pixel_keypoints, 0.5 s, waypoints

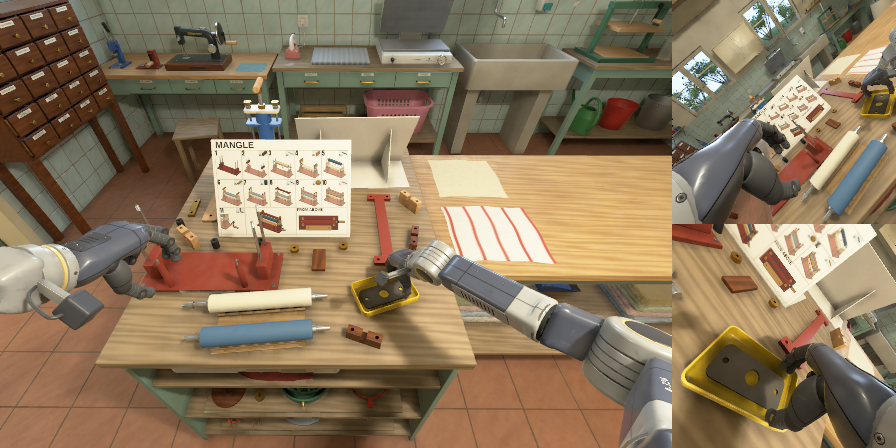R 168 155 827, 10 72 69, -28 -64 71, 62, tips 15 8 125, 24 84 126, 6 86 126, -10 40 66, -21 39 59. L -277 75 486, 8 51 86, -28 84 -47, 46, tips 15 -16 124, 24 -77 126, 6 -77 125, -10 -40 66, -21 -39 59. Base. Head 0 43. Camera 716, 0 -73 -68

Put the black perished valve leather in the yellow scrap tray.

R571506418576580418558536437t500491500i500510500m500508500r500500501l500501500 L268515499311599500334542500t500500500i501500500m499500500r500500500l501500499 B500500500
